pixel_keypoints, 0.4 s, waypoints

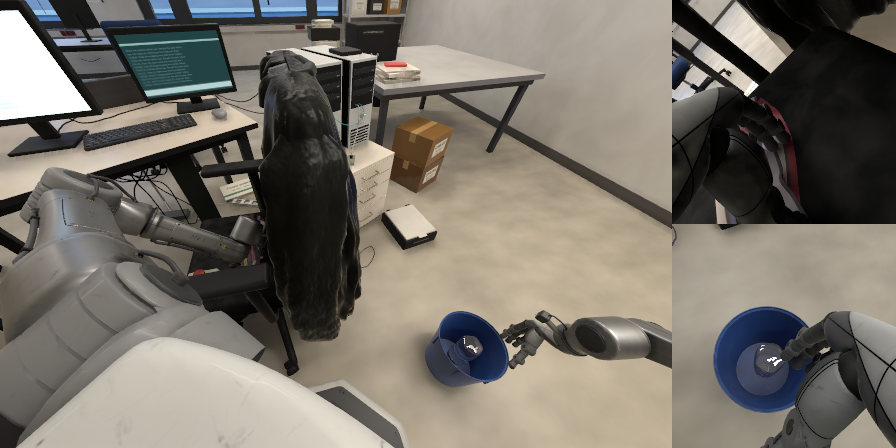R 489 352 633, -46 76 46, 53 -18 83, 91, tips 10 -3 134, 25 105 136, 7 105 136, -11 105 132. L -290 77 891, -11 68 72, 18 73 -66, 74, tips 11 -4 134, 25 -94 135, 7 -94 135, -11 -95 131. Camera 1177, 0 -70 -72

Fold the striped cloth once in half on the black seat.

R708649501673702507669667495t500500500i500500500m500500500r500500500 L423499499426548489427512509t498516498i500487500m500491500r500491500
